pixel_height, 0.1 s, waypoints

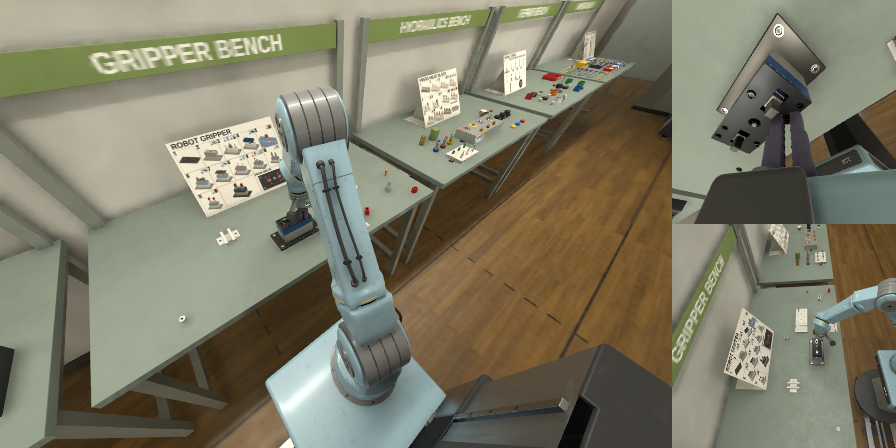R -121 569 576, 0 100 0, 100 0 2, 7. Base. Camera 666, 0 73 68, 100 0 0

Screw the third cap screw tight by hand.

R301214097499528500493 B500500500
